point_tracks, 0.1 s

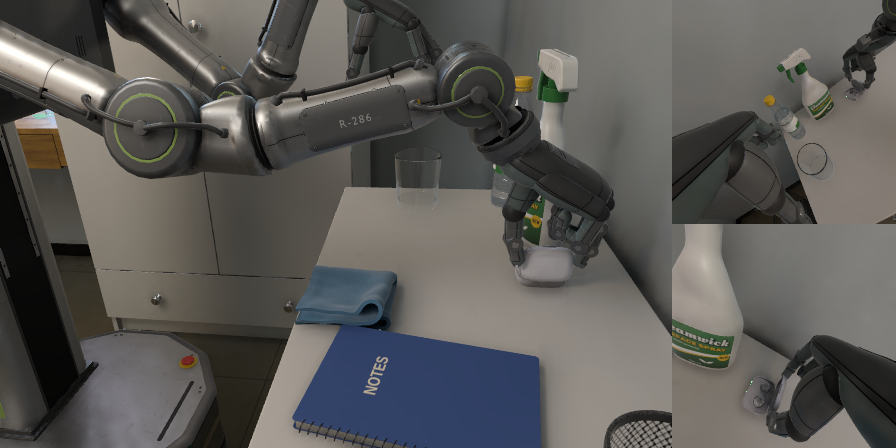R 261 37 636, 5 85 53, 99 3 -14, 36, tips 18 19 148, 19 91 149, 8 54 74, -12 51 67, -26 50 60. L 90 -236 874, 4 91 42, -99 -3 15, 114, tips 18 13 147, 25 -124 148, 5 -124 149, -15 -125 145, -33 -123 122. Camera 364, -4 -91 -42
0: (567.4, 164.3, 0.573)
1: (525.5, 252.7, 0.640)
2: (573.4, 254.5, 0.632)
3: (0.018, 0.019, 0.148)
4: (0.019, 0.091, 0.149)
5: (0.008, 0.054, 0.074)
6: (-0.012, 0.051, 0.067)
7: (-0.026, 0.050, 0.060)
10: (389.4, 4.6, 0.824)
11: (349.1, 82.7, 0.884)
12: (429.6, 81.8, 0.864)
13: (0.018, 0.013, 0.147)
14: (0.025, -0.124, 0.148)
15: (0.005, -0.124, 0.149)
16: (-0.015, -0.125, 0.145)
17: (-0.033, -0.123, 0.122)

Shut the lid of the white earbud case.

0: (560.4, 155.1, 0.601)
1: (530.3, 249.8, 0.647)
2: (564.9, 251.1, 0.641)
3: (0.019, 0.040, 0.144)
4: (0.020, 0.070, 0.145)
5: (0.008, 0.054, 0.075)
6: (-0.012, 0.050, 0.067)
10: (389.3, 4.6, 0.824)
11: (349.1, 82.7, 0.884)
12: (429.6, 81.8, 0.864)
